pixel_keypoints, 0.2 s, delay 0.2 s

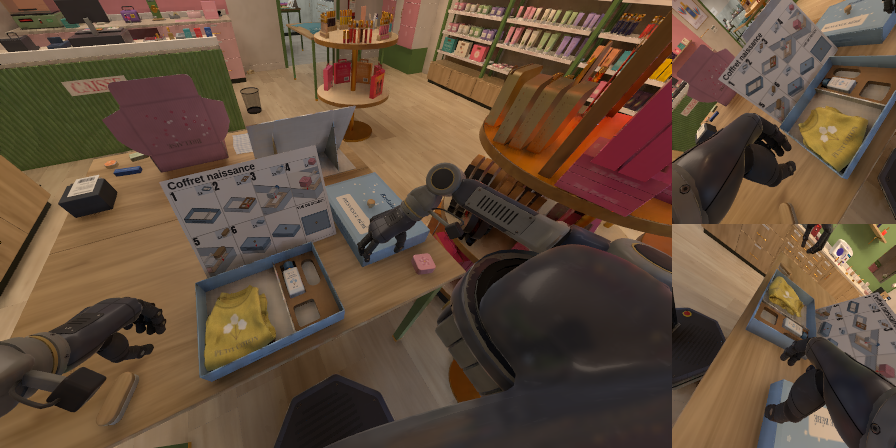R 122 75 596, -1 65 76, -97 17 -16, 72, tips 15 3 125, 24 90 125, 6 90 125, -10 40 66, -21 39 60. L -322 199 389, 0 66 75, 0 75 -66, 15, tips 15 -32 125, 21 -62 125, 4 -62 126, -13 -62 122, -28 -64 109. Base. Head -26 49. Camera 617, 0 -66 -75

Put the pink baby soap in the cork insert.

R583494536586534528555542533t500499500i500499500m500500500r500500500l500499501 L260631500311683505320655496t500500500i500501501m500500500l500500500 B500500500
